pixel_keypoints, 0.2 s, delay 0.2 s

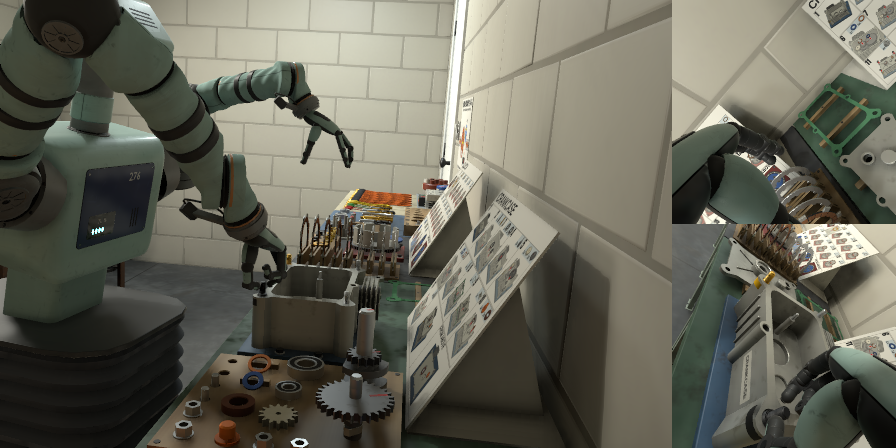R -113 103 938, -6 98 18, 65 -10 75, 8, tips 15 25 90, 15 54 92, 6 37 62. L -23 -140 1350, -6 98 18, -99 -8 11, 81, tips 13 10 103, 18 -89 104, 3 -90 105. Camera 1241, 6 -98 -18

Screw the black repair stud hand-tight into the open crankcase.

R431484501425601495431592506t500500500i500500499m500500500 L492325499
